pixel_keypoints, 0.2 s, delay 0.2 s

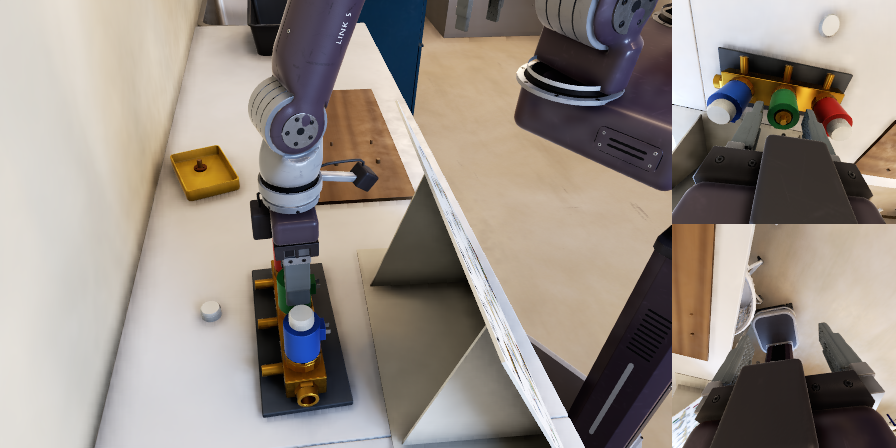R 304 -438 1123, -2 78 63, 77 -39 51, 94. L -52 66 661, -2 78 63, -18 -62 76, 56. Base. Camera 571, 2 -78 -63

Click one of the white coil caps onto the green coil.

R651120500623202500656187500 L420430487426519489431581488
